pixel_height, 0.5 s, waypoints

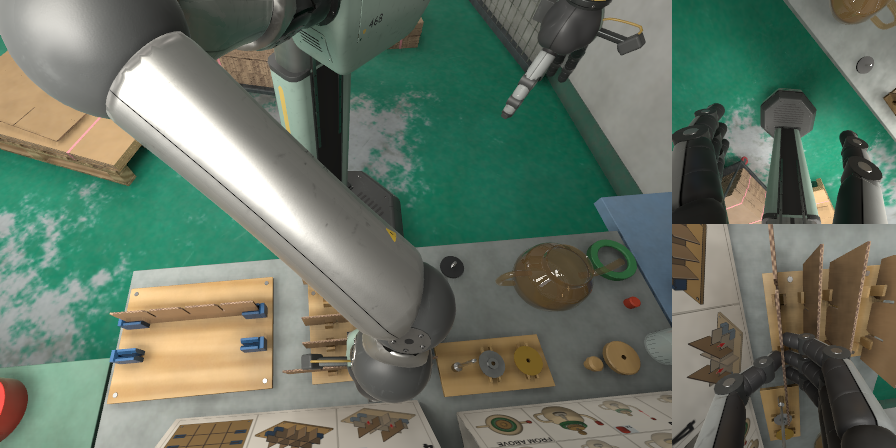R 47 576 68, -1 100 10, -9 -10 99, 0, tips 0 -9 144, 23 6 146, 0 6 147, -23 6 147. L 344 404 500, 0 100 0, -71 0 -70, 126, tips 0 76 145, 23 -74 147, 0 -74 147, -23 -74 147. Base. Camera 673, -1 87 49, 100 1 0

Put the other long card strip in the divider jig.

R368359128500500500500t500518491i500491496m500488495r500490495 L532087270500500500500 B500500500
